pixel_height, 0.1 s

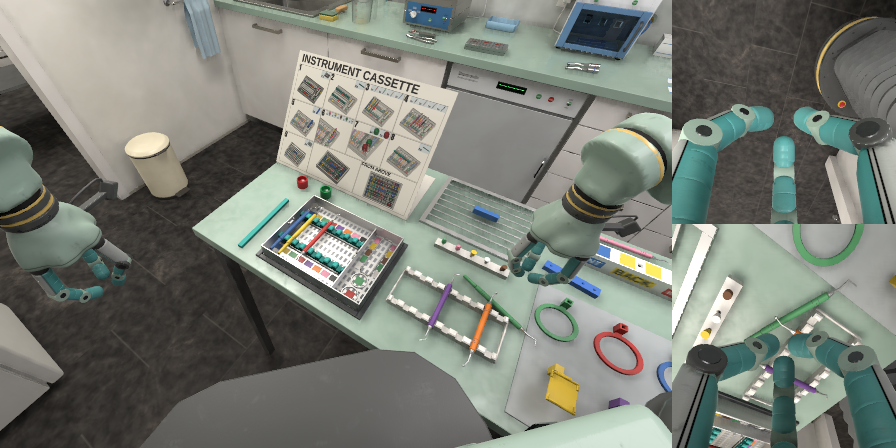R 333 453 291, -5 100 -2, -49 -4 -87, 10, tips 0 -13 147, 11 6 146, -11 6 147. L -363 419 250, 0 100 0, 99 0 15, 20, tips 0 18 146, 16 -9 147, -15 -9 147. Base. Head -11 49. Camera 563, 0 75 66, 100 0 0

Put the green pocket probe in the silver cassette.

R524273108500478502504t500498500i502501500m498501500 L103279144500500500501t500501501i499500500m500500500 B500500500
